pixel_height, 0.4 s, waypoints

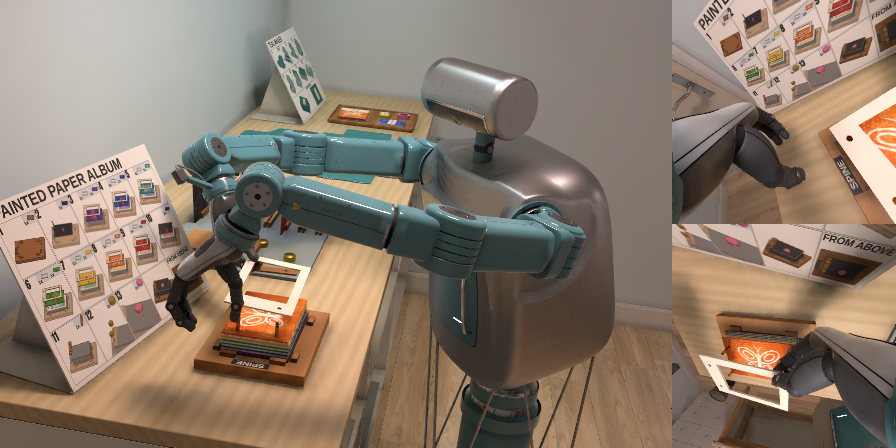R -95 590 1350, 63 17 -76, -7 98 16, 0, tips 15 41 123, 21 52 125, 4 53 124. L -135 596 1139, 20 98 0, 98 -20 1, 50, tips 15 -14 124, 21 -79 125, 4 -79 125. Base. Camera 717, 3 35 93, 100 -9 0

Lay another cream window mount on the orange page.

R251261121500500499500t506535480i498476486m501489494 L211316121500500500499t500500500i500500500m500500500
